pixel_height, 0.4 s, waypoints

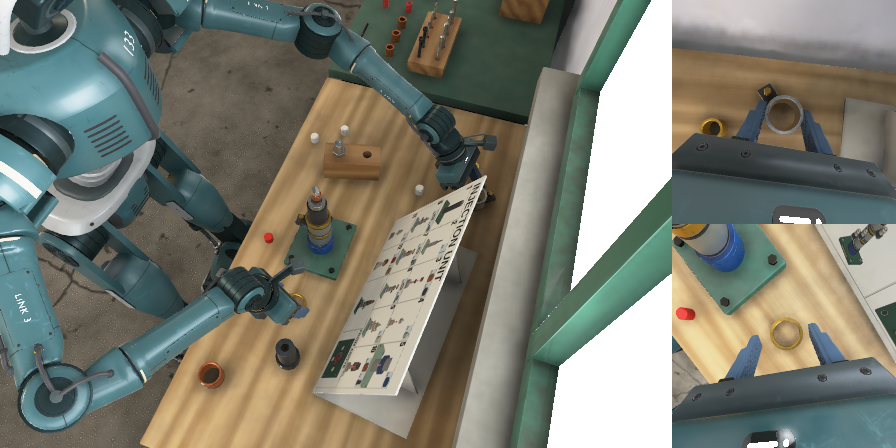R -115 994 417, 30 91 30, 70 0 -71, 66. L 287 986 661, 50 82 -27, -47 0 -88, 48. Base. Camera 1032, -2 86 51, 100 2 0

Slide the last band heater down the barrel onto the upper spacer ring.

R292301018500500500500 L471173134500526500490 B500500500
